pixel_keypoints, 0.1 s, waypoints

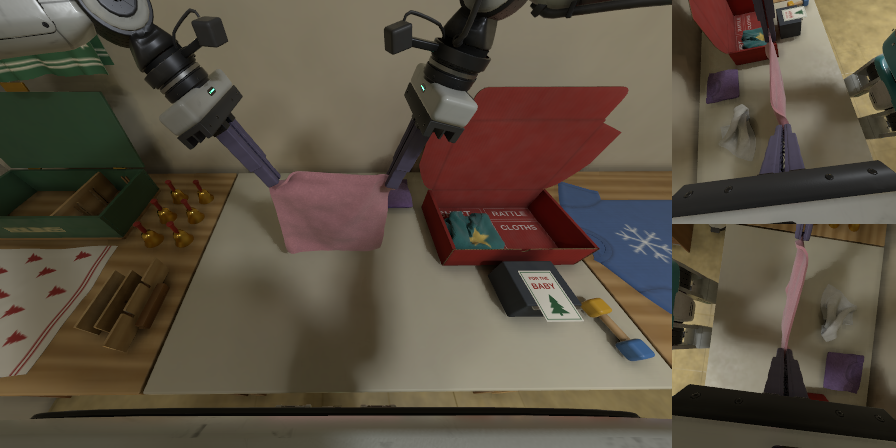R 105 -83 415, -22 62 75, 1 -77 64, 3. L -121 -87 417, 47 58 66, -4 76 -64, 3. Base. Head 0 50. Camera 550, 0 -64 -77

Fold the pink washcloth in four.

R588334494556435501555426492 L382344502433436498437422507 E500500
